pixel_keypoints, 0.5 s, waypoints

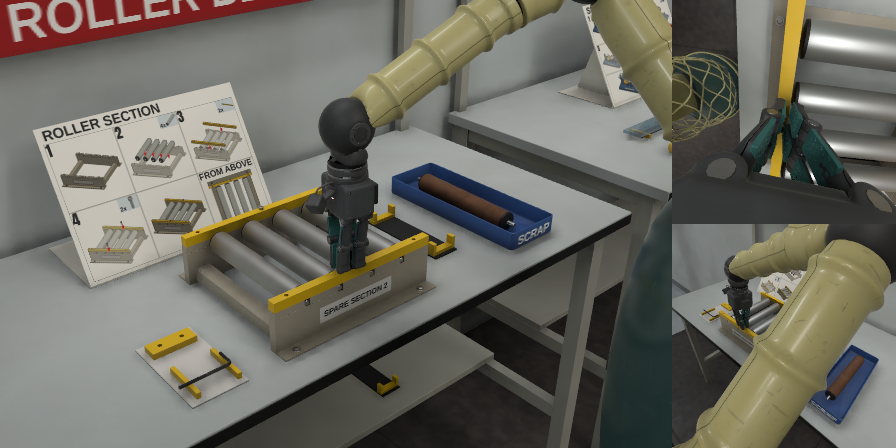R 20 56 1314, 1 89 46, -50 -39 77, 8. Camera 783, -1 -88 -47

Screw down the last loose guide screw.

R510444509507544512514538506
